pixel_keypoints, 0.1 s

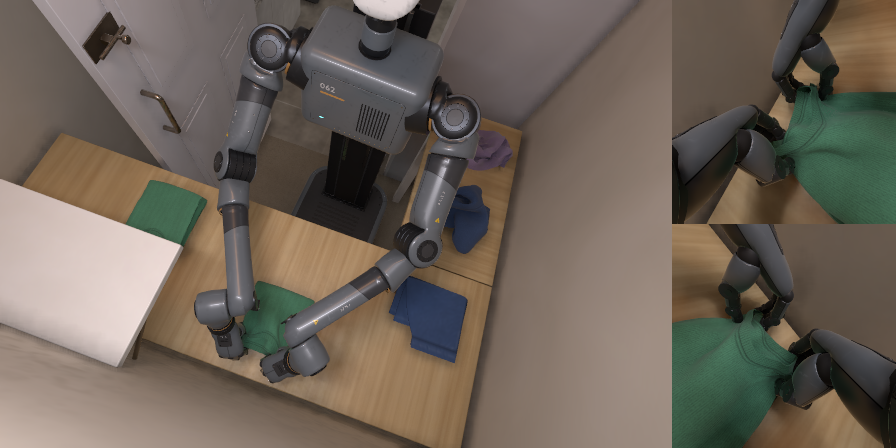R -259 313 1002, 0 11 99, 4 99 -11, 9, tips 18 39 120, 25 63 123, 6 67 123, -14 66 121. L -155 360 994, 0 12 99, 84 -53 7, 17, tips 18 -34 122, 25 -66 124, 6 -70 124, -14 -67 121. Base. Camera 1887, 8 -33 -94

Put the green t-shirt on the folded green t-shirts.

R394681499407660499407671500t501508497i499493499m500495499r500496500 L436711501448687500439696501t500497499i500502500m500502500r500502500 B500500500
